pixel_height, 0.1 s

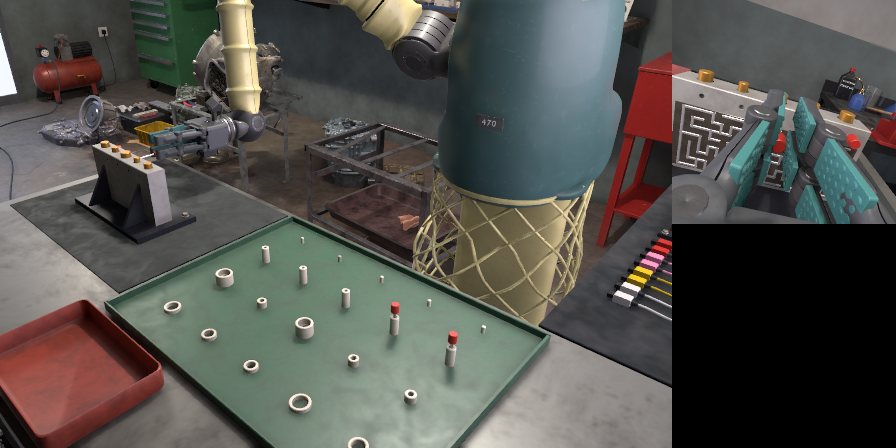R -366 399 1083, -68 -4 -73, -73 0 68, 11. Camera 522, 0 48 88, 100 0 0

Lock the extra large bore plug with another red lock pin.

R158144124500500500496
